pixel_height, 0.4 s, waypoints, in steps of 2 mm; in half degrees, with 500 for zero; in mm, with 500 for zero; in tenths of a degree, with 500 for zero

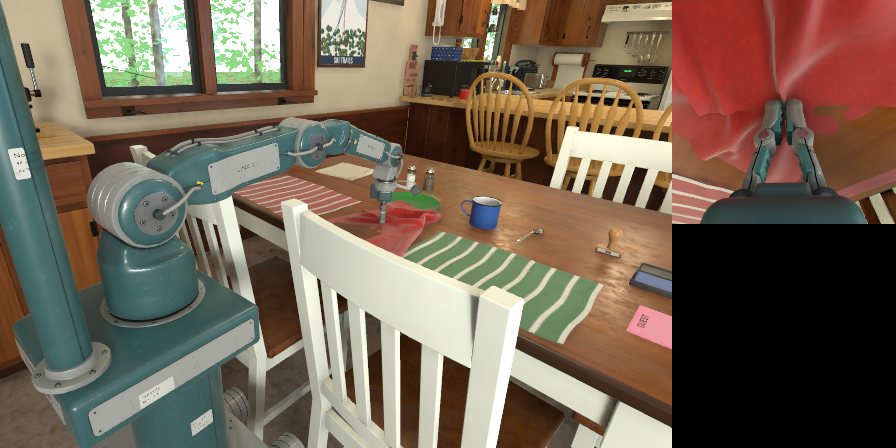R 156 459 1123, 0 100 -1, -7 -1 -100, 2. Base. Camera 1232, 1 39 92, 100 -3 0

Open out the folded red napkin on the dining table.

R382212397500501500498 B500500500
